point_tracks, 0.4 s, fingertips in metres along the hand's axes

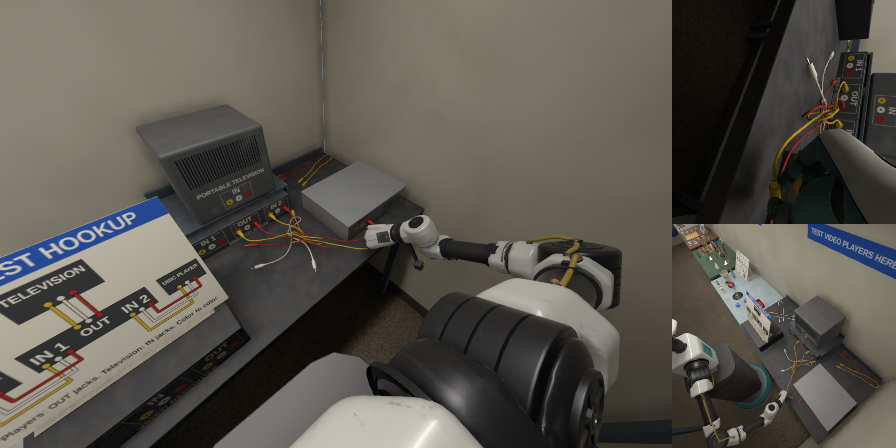R 130 55 818, -6 -2 100, -97 23 -6, 0, tips 16 37 124, 16 59 125, 6 44 67, -10 41 60, -22 40 54. Base. Head -38 45. Camera 671, 1 -69 -73
0: (379.1, 241.3, 0.698)
1: (373.2, 237.5, 0.819)
2: (367.9, 238.8, 0.817)
3 thumb: (0.016, 0.037, 0.124)
4 index: (0.016, 0.059, 0.125)
5 middle: (0.006, 0.044, 0.067)
6 ring: (-0.010, 0.041, 0.060)
7 little: (-0.022, 0.040, 0.054)
base: (0.000, 0.000, 0.000)
head: (-0.667, 0.790)

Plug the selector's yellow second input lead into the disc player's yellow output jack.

0: (385.4, 238.0, 0.698)
1: (371.3, 237.6, 0.816)
2: (366.7, 239.7, 0.810)
3 thumb: (0.016, 0.040, 0.123)
4 index: (0.016, 0.054, 0.124)
5 middle: (0.006, 0.044, 0.068)
6 ring: (-0.010, 0.042, 0.059)
7 little: (-0.022, 0.040, 0.055)
